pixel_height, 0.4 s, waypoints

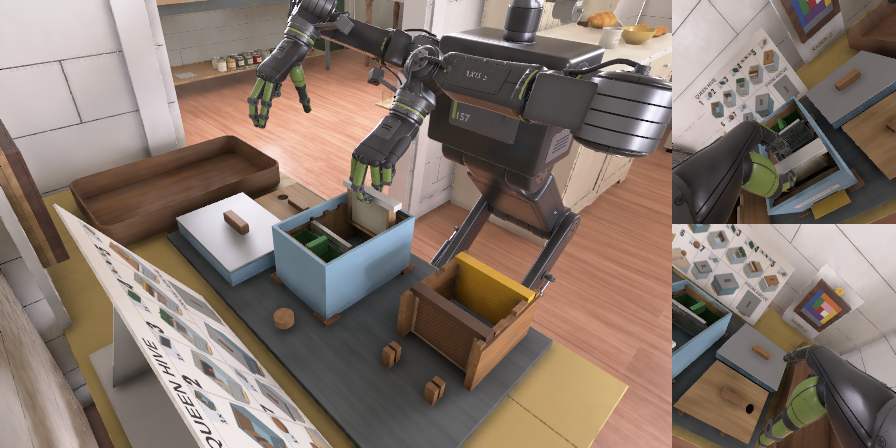R -105 310 831, 0 100 0, -75 0 -66, 96, tips 15 -12 123, 23 106 124, 6 106 125, -10 40 66, -21 39 60. L 63 385 649, -1 100 -1, 75 1 67, 15, tips 15 -31 124, 24 -61 126, 7 -62 125, -11 -43 56, -22 -42 51. Base. Camera 549, 0 57 82, 100 0 0

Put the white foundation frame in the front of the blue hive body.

R283113239t500500500i500500500r500500500l500500500 L370207132508499495485t501488497i499507498m499505498r500500500l500500500 B500500500
